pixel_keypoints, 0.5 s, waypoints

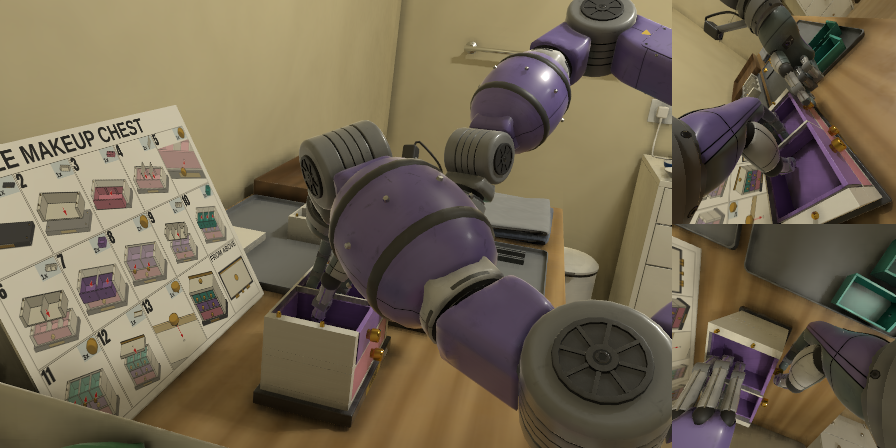R 73 95 802, -54 54 -65, 5 79 61, 1, tips 15 35 124, 16 59 125, 7 45 63, -11 43 56. L -11 91 778, -33 87 37, -29 28 -91, 30, tips 15 -24 124, 21 -69 125, 4 -69 125, -13 -70 122. Base. Camera 426, 9 -94 -32

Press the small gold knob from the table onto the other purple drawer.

R602533501559609502559624499t501513496i502487496m500500500r500500500 L525487502t500500500i500500500m500500500r500500500 B500500500
